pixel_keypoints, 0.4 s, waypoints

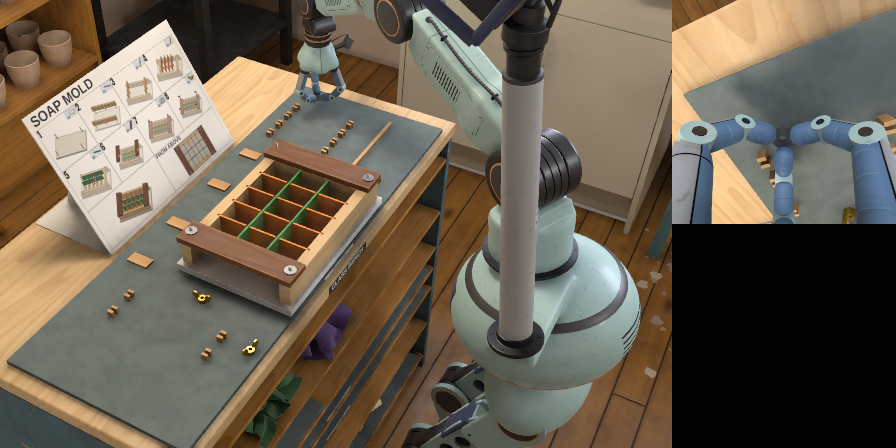R -41 -289 2040, -1 75 66, 19 65 -74, 16, tips 0 -17 132, 13 8 132, -14 8 132. Base. Camera 1168, 1 -75 -66

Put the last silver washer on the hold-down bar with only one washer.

R473244467473310466475317471t500503498i497497498m504498498
